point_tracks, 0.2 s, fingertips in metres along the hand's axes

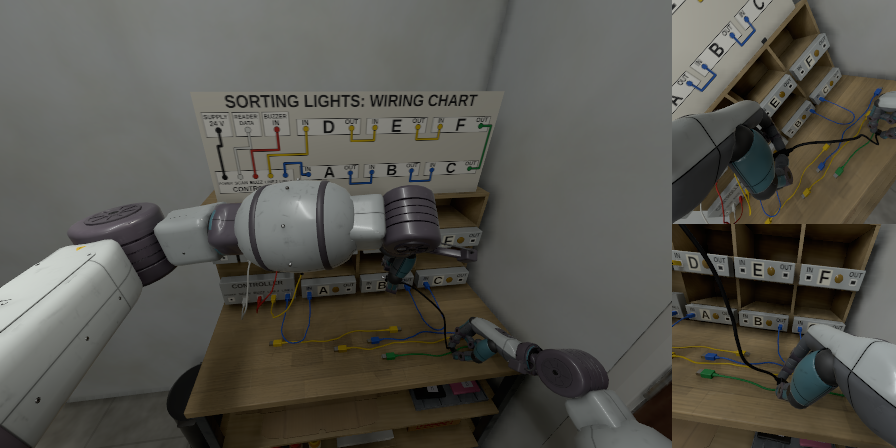R 338 351 690, -46 67 59, 4 -65 76, 0, tips 20 44 153, 25 70 155, 9 55 79. L 126 136 571, -12 86 50, -21 47 -86, 0, tips 24 -45 133, 27 -72 135, 9 -55 79. Base. Head 0 29. Camera 695, 0 -88 -48
0: (491.1, 330.7, 0.619)
1: (456.7, 351.9, 0.682)
2: (454.3, 344.5, 0.697)
3 thumb: (0.020, 0.044, 0.153)
4 index: (0.025, 0.070, 0.155)
5 middle: (0.009, 0.055, 0.079)
10: (402.5, 238.8, 0.511)
11: (389.0, 284.4, 0.563)
12: (389.2, 278.5, 0.580)
13 thumb: (0.024, -0.045, 0.133)
14 index: (0.027, -0.072, 0.135)
15 middle: (0.009, -0.055, 0.079)
base: (0.000, 0.000, 0.000)
head: (-0.001, 0.501)

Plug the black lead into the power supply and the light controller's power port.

0: (487.6, 323.0, 0.613)
1: (456.7, 347.4, 0.675)
2: (454.1, 340.2, 0.690)
3 thumb: (0.024, 0.062, 0.147)
4 index: (0.028, 0.053, 0.148)
10: (392.2, 243.3, 0.516)
11: (381.6, 288.7, 0.566)
12: (381.9, 282.8, 0.583)
13 thumb: (0.025, -0.049, 0.131)
14 index: (0.028, -0.068, 0.132)
